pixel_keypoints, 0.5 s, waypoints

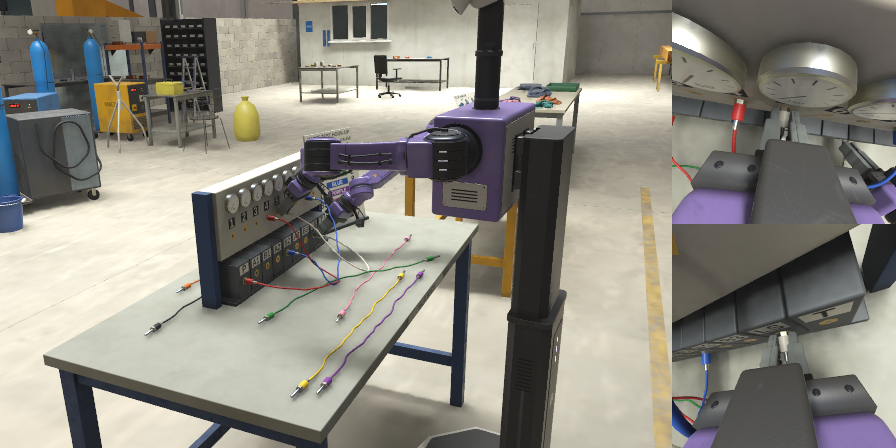R -55 29 2081, -67 70 25, 40 6 92, 15. L -164 -44 1890, -57 66 50, 42 -29 86, 15. Base. Camera 729, -2 -95 -30

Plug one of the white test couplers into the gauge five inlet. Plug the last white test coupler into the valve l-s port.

R507474499480511496486511502 L468438499452474503444481496 B500500500
